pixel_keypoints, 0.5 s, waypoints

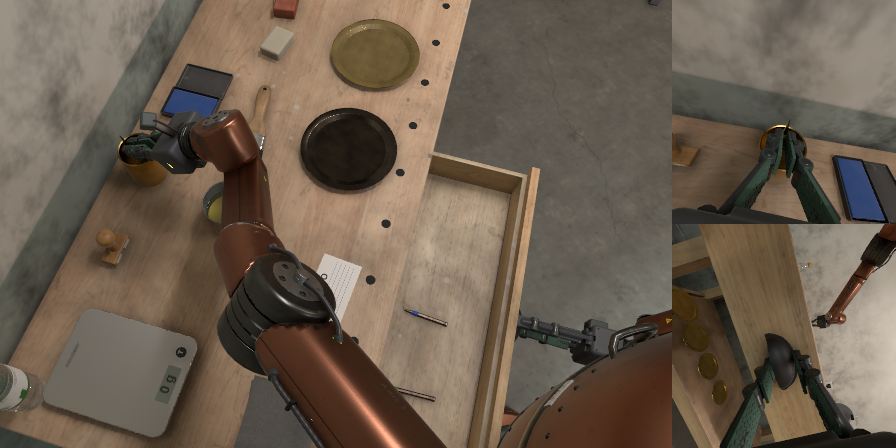R 373 205 1084, -96 -26 10, 2 -41 -91, 32. L -375 -143 1005, -78 -4 63, 36 -84 40, 6. Camera 1113, 2 -41 -91

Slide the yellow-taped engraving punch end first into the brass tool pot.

R742674501680651487684648514 L337379500303379499297391502
